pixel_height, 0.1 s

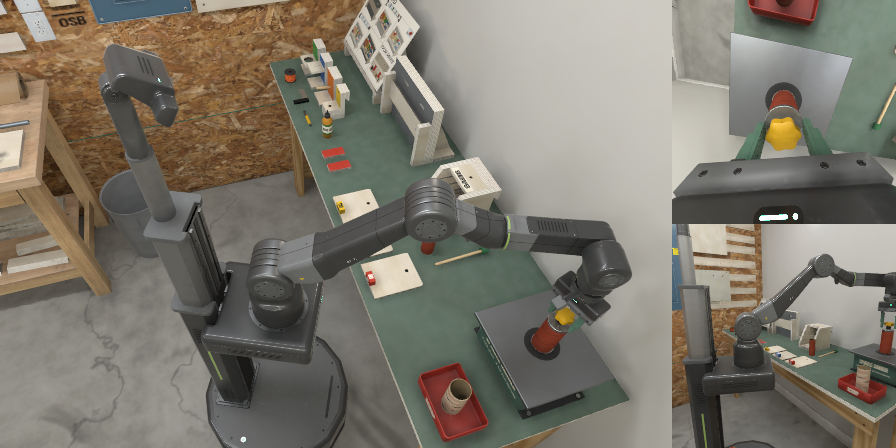R 554 1022 529, 0 100 0, -54 0 84, 51. Base. Camera 1288, 1 79 62, 100 -2 0

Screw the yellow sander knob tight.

R562317267500448500500 B500500500
